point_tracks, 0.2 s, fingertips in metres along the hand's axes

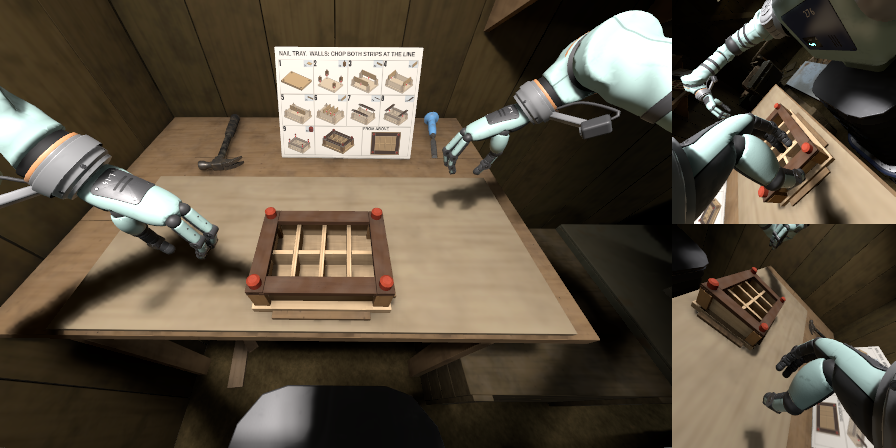R 244 -106 438, 0 63 78, -98 -14 11, 32, tips 13 17 104, 20 61 105, 5 61 105. L -197 31 303, 0 63 78, -100 -1 1, 33, tips 13 -16 104, 20 -61 105, 6 -62 105. Base. Head 1 42. Camera 458, 0 -63 -78
0: (499.4, 101.2, 0.344)
1: (478.8, 168.6, 0.435)
2: (450.1, 165.5, 0.441)
3 thumb: (0.013, 0.017, 0.104)
4 index: (0.020, 0.061, 0.105)
5 middle: (0.005, 0.061, 0.105)
10: (117.0, 173.3, 0.210)
11: (164.3, 246.3, 0.303)
12: (204.3, 246.8, 0.302)
13 thumb: (0.013, -0.016, 0.104)
14 index: (0.020, -0.061, 0.105)
15 middle: (0.006, -0.062, 0.105)
base: (0.000, 0.000, 0.000)
head: (0.009, 0.733)

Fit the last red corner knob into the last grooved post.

done
